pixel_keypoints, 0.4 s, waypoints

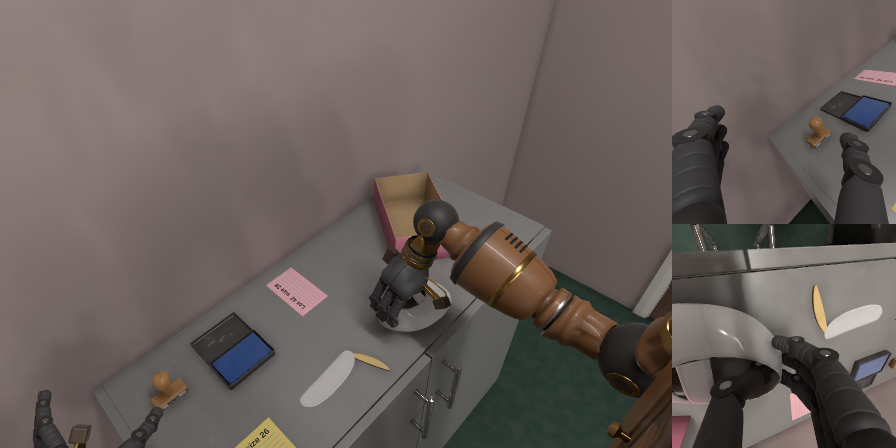R 100 178 898, -30 78 55, -69 22 -69, 0, tips 0 -13 145, 23 -4 145, 0 4 148, -23 -4 145. L -339 275 652, -24 -37 89, 93 17 33, 126, tips 0 76 145, 23 -74 147, 0 -74 147, -23 -74 147. Camera 788, -5 -75 -67

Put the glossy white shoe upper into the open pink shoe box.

R576499423554571429548577428t500517492i500497498m500488494r500496498 L243878500
